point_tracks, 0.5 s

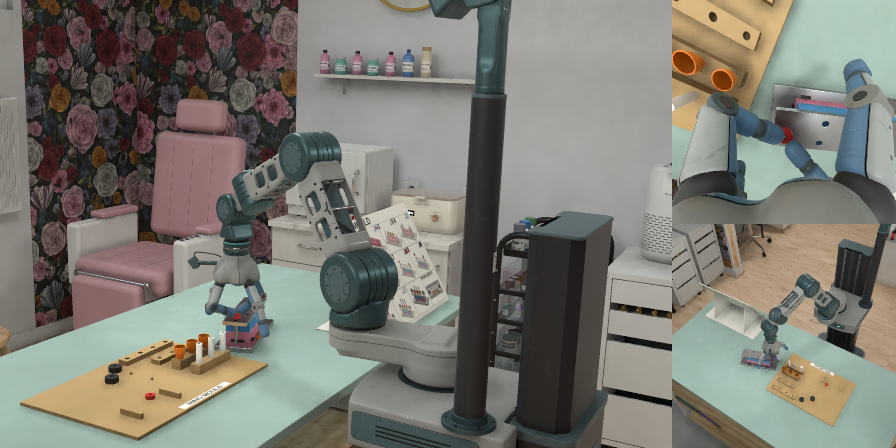R -228 221 1926, -3 98 20, 72 -12 68, 10, tips 0 -14 127, 103 0 153, 0 15 127, -102 0 153. Base. Camera 1522, 3 -98 -20
0: (235.4, 268.8, 1.902)
1: (229.9, 321.1, 1.916)
2: (240.4, 318.6, 1.936)
3: (0.000, -0.014, 0.127)
4: (0.103, 0.000, 0.153)
5: (0.000, 0.015, 0.127)
6: (-0.102, 0.000, 0.153)
base: (0.000, 0.000, 0.000)

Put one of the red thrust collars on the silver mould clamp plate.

0: (235.3, 271.8, 1.904)
1: (229.2, 324.2, 1.917)
2: (240.8, 321.3, 1.939)
3: (0.000, -0.016, 0.127)
5: (0.000, 0.018, 0.127)
6: (-0.103, 0.000, 0.153)
